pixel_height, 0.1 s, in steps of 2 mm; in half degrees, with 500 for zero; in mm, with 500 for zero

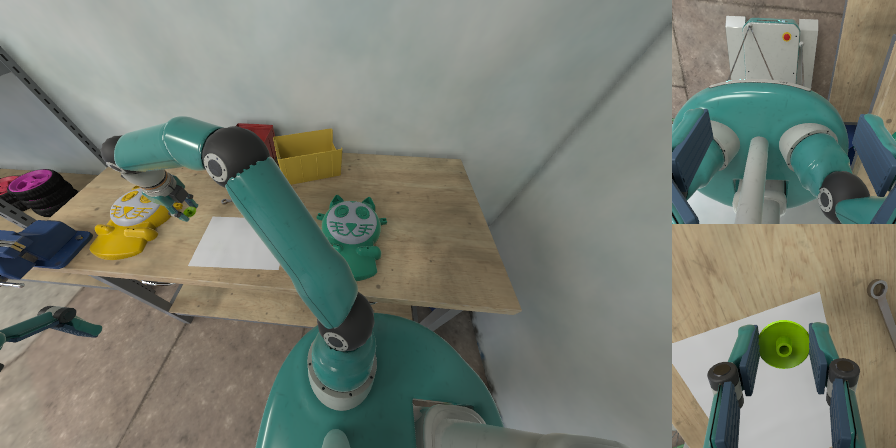R -434 492 433, -9 97 23, 29 -19 94, 35. L -300 294 9, 0 100 0, 9 0 100, 96. Camera 1498, 0 79 61, 100 0 0

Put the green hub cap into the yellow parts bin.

R202199509505492497492 L052386602500500500500
